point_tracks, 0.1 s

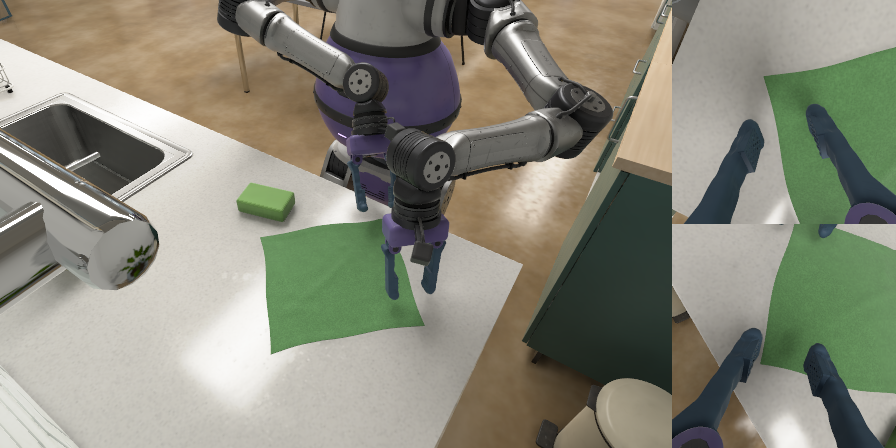R 77 -41 782, 11 99 9, -98 12 -15, 42. L 117 95 668, 3 86 50, -98 12 -16, 42. Camera 1491, -1 -71 -71
0: (370.2, 134.6, 0.771)
1: (393.0, 198.6, 0.787)
2: (360.4, 202.5, 0.778)
10: (414.7, 216.9, 0.608)
11: (390.6, 286.5, 0.663)
12: (428.5, 280.7, 0.673)

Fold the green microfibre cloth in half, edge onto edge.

0: (373.6, 143.6, 0.773)
1: (396.3, 207.3, 0.789)
2: (363.9, 211.2, 0.779)
10: (414.5, 216.4, 0.608)
11: (390.3, 286.1, 0.663)
12: (428.3, 280.3, 0.673)
